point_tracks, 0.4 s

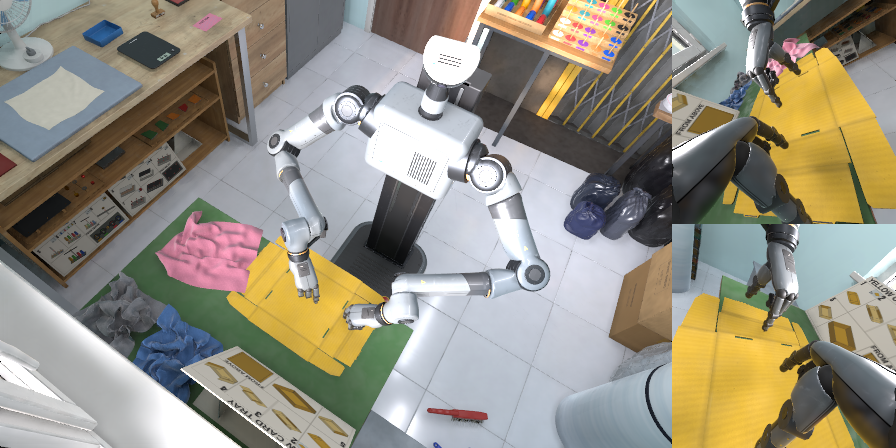R -88 205 1319, -9 52 85, 32 82 -47, 65, tips 17 -13 122, 28 92 127, 6 44 75, -13 40 67. L 71 303 1287, -7 53 84, 99 15 -2, 64, tips 17 13 122, 28 -91 127, 6 -44 75, -13 -40 67. Base. Camera 1274, 8 -53 -84
0: (308.7, 271.5, 1.217)
1: (303.7, 275.4, 1.339)
2: (311.3, 299.2, 1.299)
3: (0.017, -0.013, 0.122)
4: (0.028, 0.092, 0.127)
5: (0.006, 0.044, 0.075)
6: (-0.013, 0.040, 0.067)
10: (362.6, 306.1, 1.186)
11: (371.2, 322.2, 1.286)
12: (344.6, 318.2, 1.288)
13: (0.017, 0.013, 0.122)
14: (0.028, -0.091, 0.127)
15: (0.006, -0.044, 0.075)
16: (-0.013, -0.040, 0.067)
base: (0.000, 0.000, 0.000)

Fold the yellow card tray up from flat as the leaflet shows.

0: (277.1, 257.9, 1.227)
1: (278.9, 261.9, 1.352)
2: (277.8, 287.3, 1.306)
4: (0.029, 0.104, 0.124)
10: (347.3, 297.1, 1.191)
11: (358.5, 313.8, 1.292)
12: (329.7, 310.0, 1.293)
14: (0.029, -0.105, 0.124)
base: (0.000, 0.000, -0.001)
